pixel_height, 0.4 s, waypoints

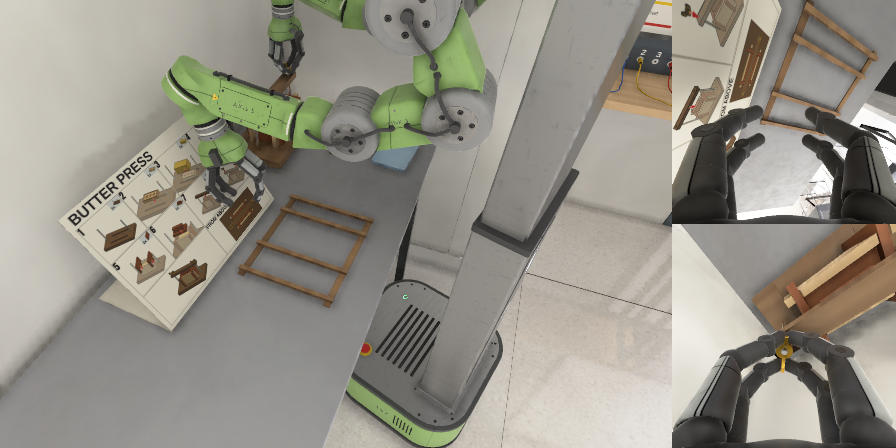R -138 651 1218, 0 100 0, -82 0 -58, 0, tips 19 -4 145, 18 9 145, -18 5 145, -18 -9 145. L -194 658 695, 26 96 -10, 97 -26 -2, 46, tips 18 30 146, 18 -31 147, -18 -31 146, -18 31 146. Base. Camera 819, 0 74 68, 100 0 0

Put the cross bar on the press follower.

R287066170501513500500t500528479i500461471m500461469r500538472 L243192160500500500501t500500500i500499499m500500500r500500500 B500500500
